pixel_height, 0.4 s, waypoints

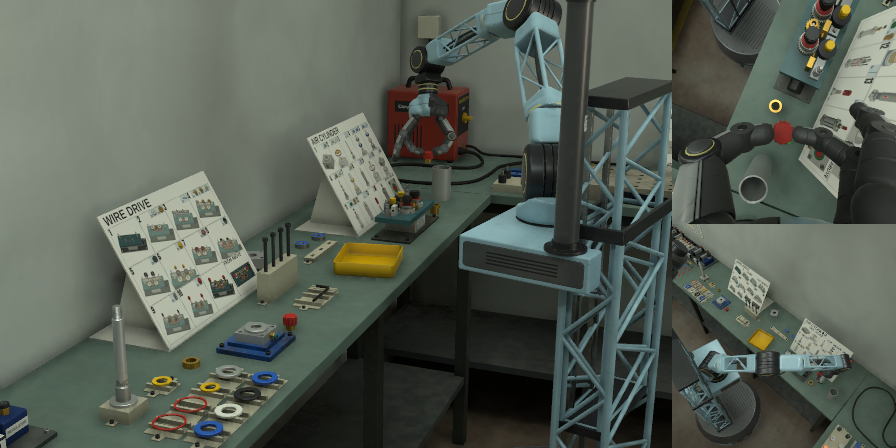R 266 638 2868, -1 93 -36, -100 0 2, 21, tips 0 -24 158, 30 94 176, 0 20 160, -30 95 176. Base. Camera 809, 0 28 96, 100 1 0

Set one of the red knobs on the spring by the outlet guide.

R424157172499441499485t500514493m500479489r500501500 B500500500
